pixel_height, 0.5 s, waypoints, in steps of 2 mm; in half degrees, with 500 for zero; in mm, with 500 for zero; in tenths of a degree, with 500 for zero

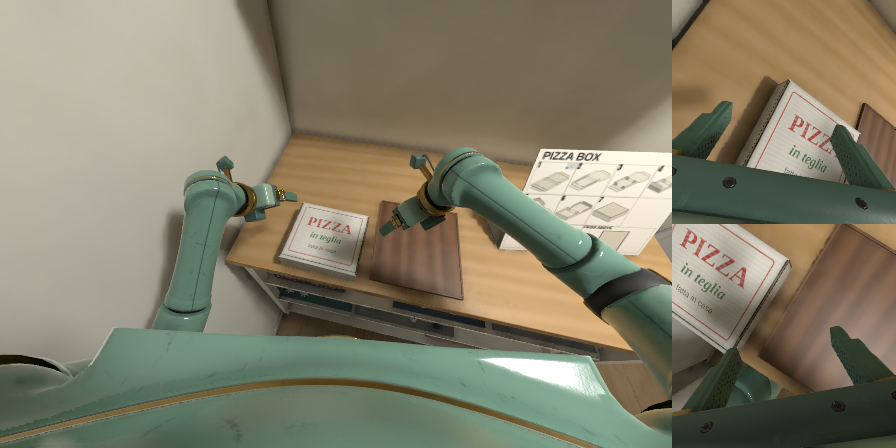R 156 451 301, -22 95 23, 85 7 52, 90. L -160 460 370, 27 78 57, 94 -35 2, 100. Base. Camera 1513, 0 83 55, 100 0 0

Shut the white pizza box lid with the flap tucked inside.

done
